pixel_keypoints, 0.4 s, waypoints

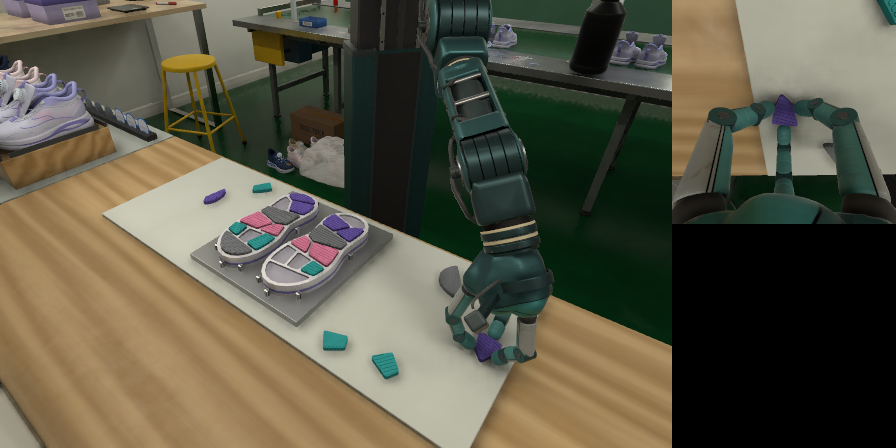R 203 157 553, 1 81 59, -35 -55 76, 29, tips 0 -22 153, 20 11 152, -20 12 152. Base. Camera 1300, -1 -81 -59

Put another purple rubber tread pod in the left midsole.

R671571495658683509644657484t500507498i492496496m508496497 B500500500
